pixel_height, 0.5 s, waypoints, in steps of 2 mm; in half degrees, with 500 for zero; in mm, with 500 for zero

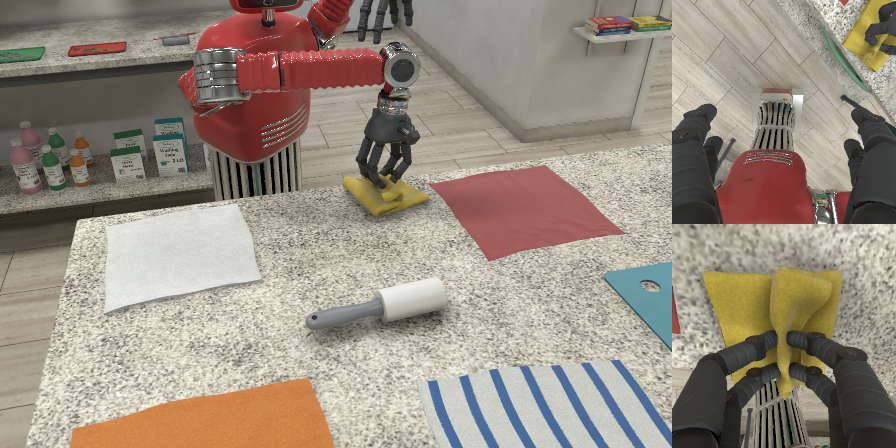R 78 630 1112, -12 99 -7, -85 -14 -50, 4, tips 19 -11 144, 18 9 143, -18 10 143, -18 -10 144. L 101 396 1368, 0 100 0, -54 0 -84, 126, tips 18 74 147, 18 -74 147, -18 -74 147, -18 74 147. Camera 1549, -1 55 83, 100 2 0

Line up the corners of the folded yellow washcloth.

R382179458499497501496t500522488i500470481m500469481r500532481 L385027576
